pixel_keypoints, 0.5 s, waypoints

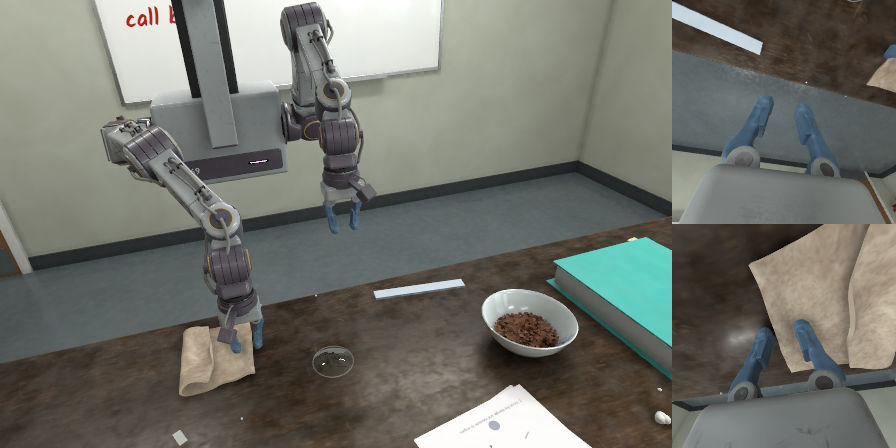R -169 223 823, 6 87 49, -97 17 -19, 23. L 16 0 860, 6 87 48, -96 18 -20, 24. Base. Camera 601, -6 -87 -48

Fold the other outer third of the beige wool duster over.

R400601502416675500405678505 L503414500 B500500500
